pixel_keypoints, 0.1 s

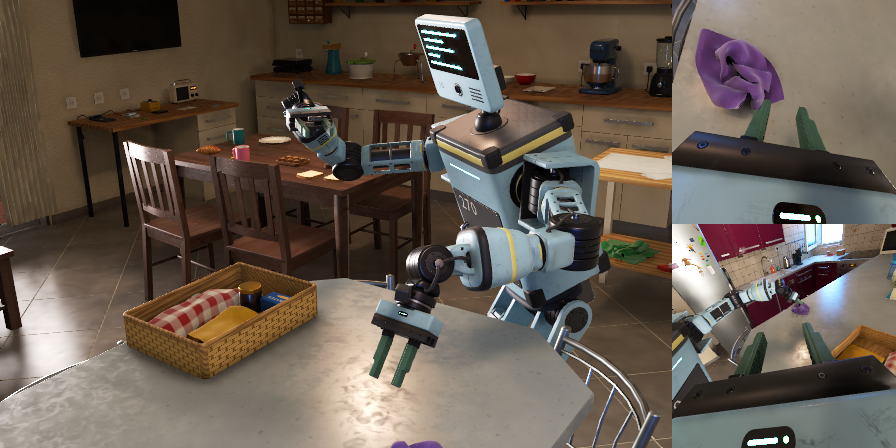R -44 -232 1817, 29 46 -84, -96 11 -26, 51. L 87 260 1244, -38 91 -19, -77 -20 61, 36. Base. Camera 1685, -3 -95 -32

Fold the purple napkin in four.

R470337500 L572640501 B500500500
